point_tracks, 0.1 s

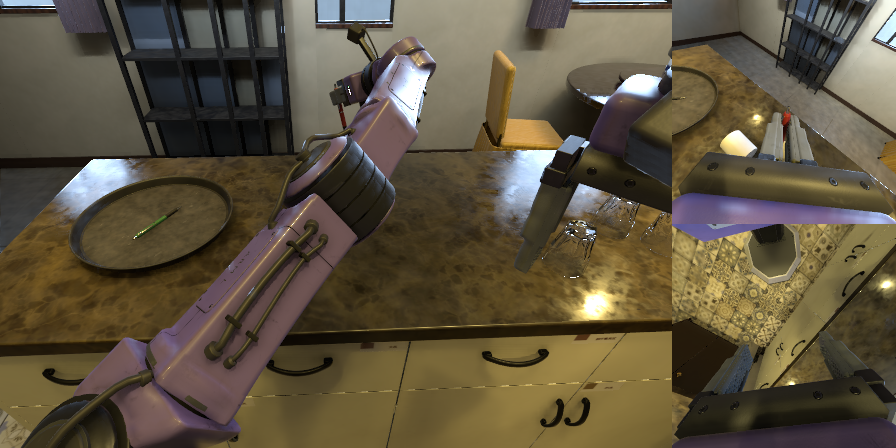R 183 41 241, 0 78 63, -74 -42 53, 94. L 8 -271 771, -51 -8 85, 80 -42 44, 11. Camera 533, 0 -78 -63
0: (736.8, 108.9, 0.166)
1: (722.8, 335.7, 0.211)
2: (524.5, 246.1, 0.271)
10: (372.7, 81.3, 0.668)
11: (344.3, 93.4, 0.778)
12: (332.9, 97.3, 0.764)

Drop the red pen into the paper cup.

0: (735.4, 108.7, 0.166)
1: (722.0, 335.3, 0.212)
2: (524.0, 245.9, 0.272)
10: (373.8, 90.4, 0.700)
11: (345.4, 95.5, 0.805)
12: (337.8, 97.3, 0.797)
